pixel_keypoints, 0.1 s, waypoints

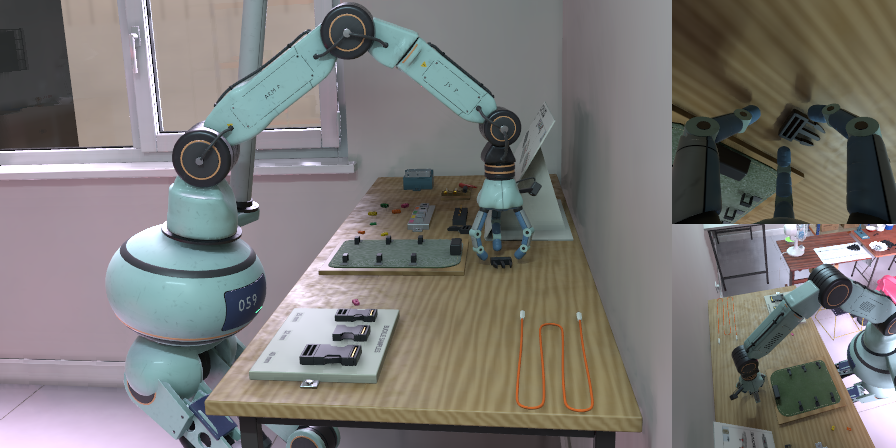R 332 53 1678, 5 97 24, -6 24 -97, 62, tips 0 -39 147, 34 19 146, -34 20 147. Base. Camera 482, -5 -97 -23

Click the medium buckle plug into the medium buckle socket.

R660459503658535504663553501t500500500i500500500m500500500 B500500500
